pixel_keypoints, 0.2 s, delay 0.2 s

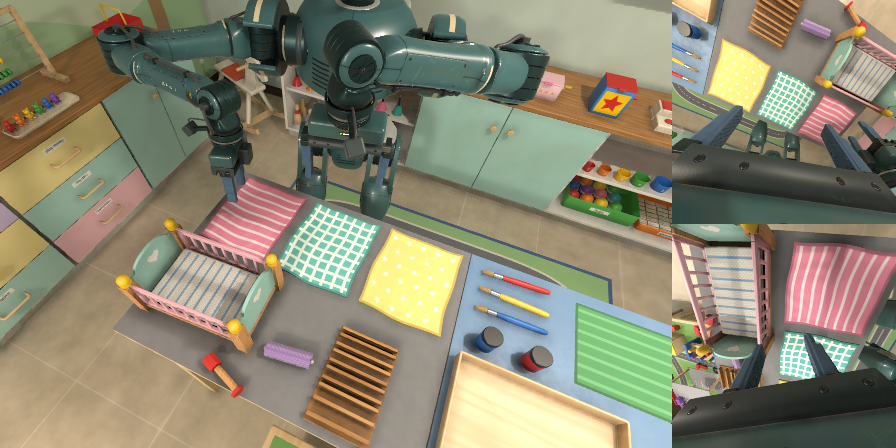R -228 -82 787, -5 72 69, 7 -69 72, 55. L 14 -85 589, -3 59 81, -99 -16 7, 110. Base. Camera 846, 4 -59 -81

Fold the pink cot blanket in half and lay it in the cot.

R392376500396460500405431500 L511337500470417500544433500 B500501382
